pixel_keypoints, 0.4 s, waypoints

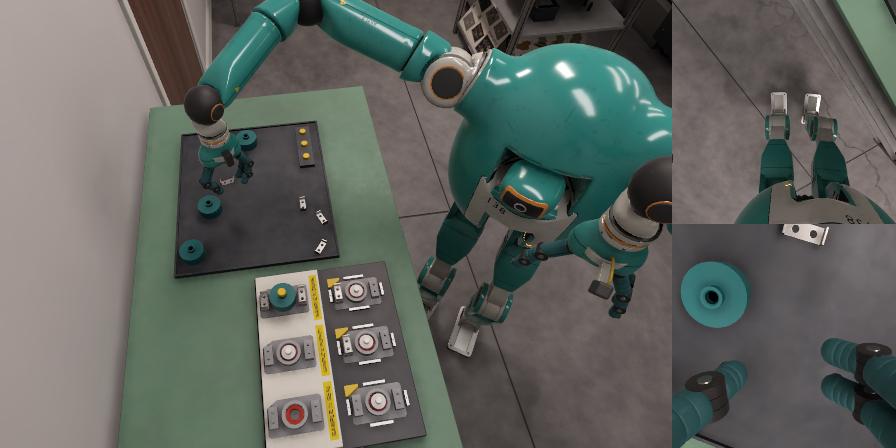R -244 -96 1010, 0 53 85, 77 -55 34, 42, tips 0 -30 146, 12 29 147, -12 29 147. L 353 88 665, -1 53 85, -87 -42 26, 126, tips 0 75 145, 12 -74 147, -12 -74 147. Base. Camera 916, 1 -53 -85

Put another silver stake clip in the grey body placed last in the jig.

R375364584377420582398410571t500500500i500500500 L771527500683554500779618500
